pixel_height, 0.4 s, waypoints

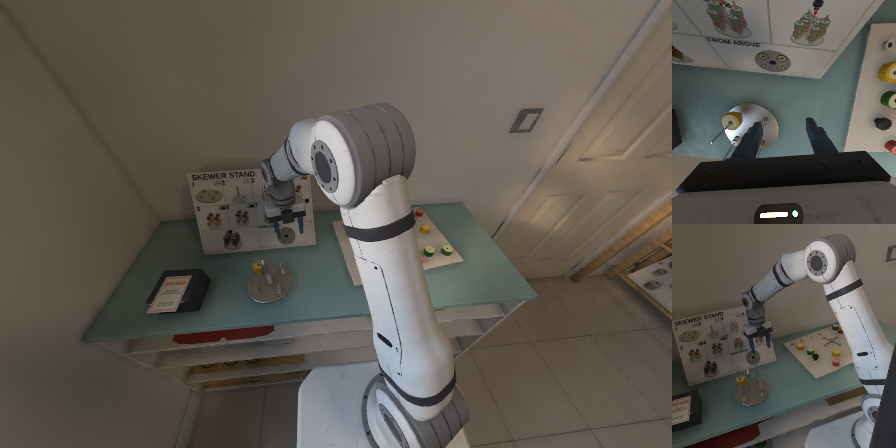R -150 522 513, 0 100 0, 95 0 31, 62. Base. Camera 671, 0 69 73, 100 0 0

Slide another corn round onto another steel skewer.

R331219128500536500500 B500500500
